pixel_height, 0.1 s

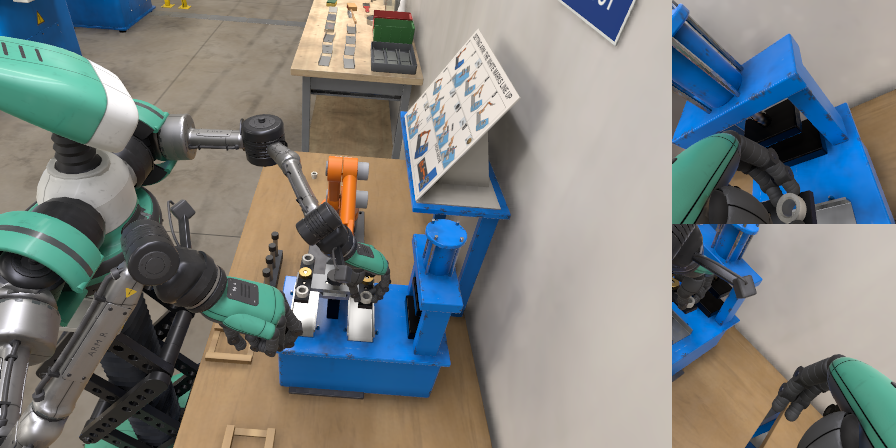R -74 531 373, 1 100 0, 99 -1 15, 37, tips 15 21 124, 24 73 125, 7 73 126, -10 40 66, -21 39 60. L 103 701 610, -1 100 0, -97 -1 -25, 18, tips 16 -30 124, 24 -64 126, 6 -62 124, -10 -43 56, -22 -42 51. Base. Camera 1005, 4 64 76, 100 -6 0

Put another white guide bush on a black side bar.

R259339473t500499500i500500500m500501500r500500500l500501500 L365295303500500500502t500500500i500499500m500499500r500500500l501500500 B500500500
